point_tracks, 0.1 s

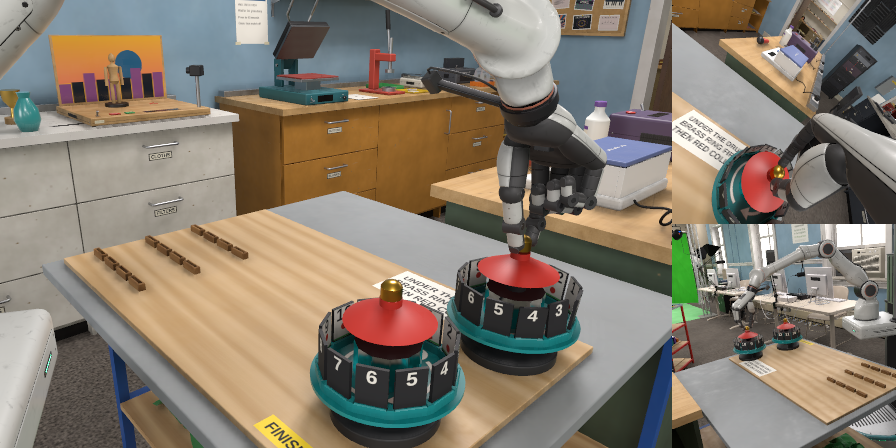R 264 15 761, -3 95 30, 74 -18 65, 9, tips 21 45 177, 22 87 179, 9 63 102, -14 59 91, -31 57 82. Base. Camera 465, 2 -94 -34
0: (536.6, 148.5, 0.725)
1: (518.8, 236.1, 0.752)
2: (529.3, 232.1, 0.770)
3: (0.021, 0.045, 0.177)
4: (0.022, 0.087, 0.179)
5: (0.009, 0.063, 0.102)
6: (-0.014, 0.059, 0.091)
7: (-0.031, 0.057, 0.082)
base: (0.000, 0.000, 0.000)

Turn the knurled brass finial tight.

0: (536.2, 147.8, 0.725)
1: (517.2, 235.9, 0.750)
2: (530.1, 231.0, 0.773)
3: (0.022, 0.039, 0.177)
4: (0.022, 0.091, 0.179)
5: (0.009, 0.063, 0.101)
6: (-0.014, 0.059, 0.090)
7: (-0.030, 0.057, 0.082)
